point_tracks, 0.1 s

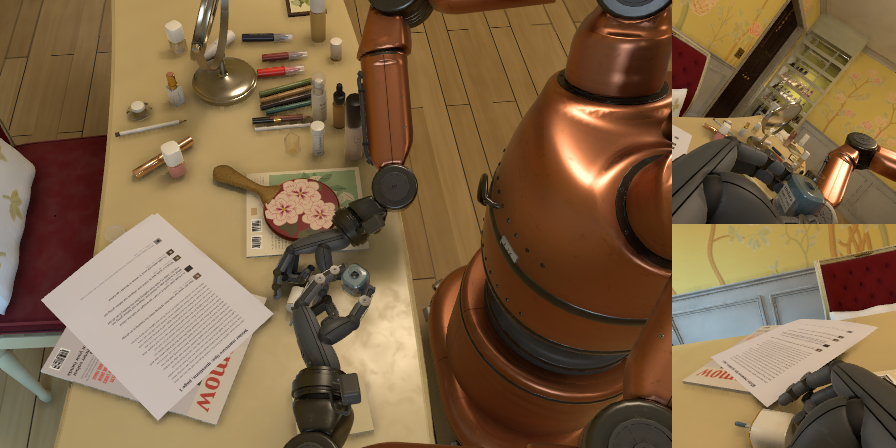R -57 107 941, -22 97 -6, -97 -20 15, 31, tips 13 10 104, 12 69 106, 6 36 62, -8 34 55. L 19 70 748, 64 -63 44, 77 52 -36, 24, tips 13 -18 105, 20 -55 106, 5 -55 106, -9 -36 47. Camera 1619, 0 -57 -82
0: (314.4, 216.6, 0.949)
1: (313.1, 299.1, 0.937)
2: (280.5, 291.5, 0.945)
3: (0.013, 0.010, 0.104)
4: (0.012, 0.069, 0.106)
5: (0.006, 0.036, 0.062)
6: (-0.008, 0.034, 0.055)
10: (282.4, 355.8, 0.695)
11: (365.5, 292.5, 0.740)
12: (336.3, 271.6, 0.756)
13: (0.013, -0.018, 0.105)
14: (0.020, -0.055, 0.106)
15: (0.005, -0.055, 0.106)
16: (-0.009, -0.036, 0.047)

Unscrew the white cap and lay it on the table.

0: (315.7, 200.5, 0.933)
1: (316.4, 284.1, 0.924)
2: (283.1, 277.3, 0.931)
3: (0.013, 0.009, 0.104)
5: (0.006, 0.037, 0.061)
10: (282.5, 355.5, 0.695)
11: (360.5, 288.6, 0.743)
12: (341.4, 274.9, 0.753)
13: (0.015, -0.039, 0.099)
14: (0.018, -0.043, 0.102)
15: (0.004, -0.046, 0.102)
